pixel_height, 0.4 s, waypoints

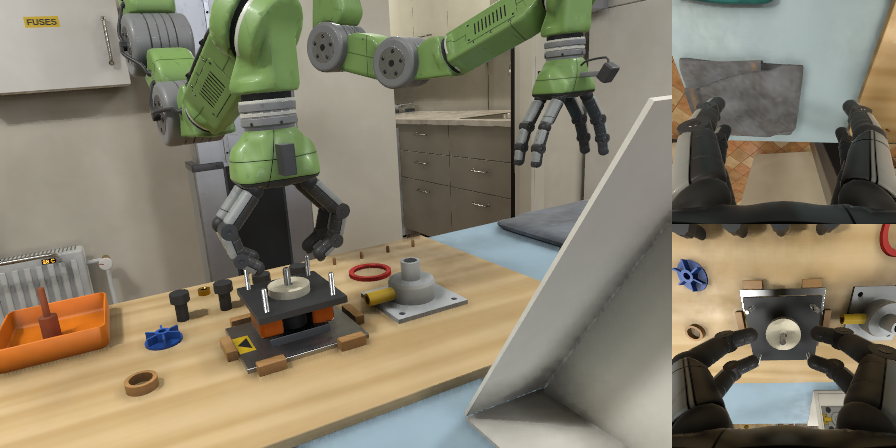R -72 177 537, 0 100 0, 91 0 41, 53, tips 18 -34 133, 18 35 134, -18 34 133, -18 -38 136. L 365 127 836, 0 100 0, -91 0 -41, 126, tips 18 74 147, 18 -74 147, -18 -74 147, -18 74 147. Base. Camera 280, -2 25 97, 100 9 0

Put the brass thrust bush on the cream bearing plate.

R284249117501500500501t500500500i500500500m500500500r500504498 L561152153 B500500500
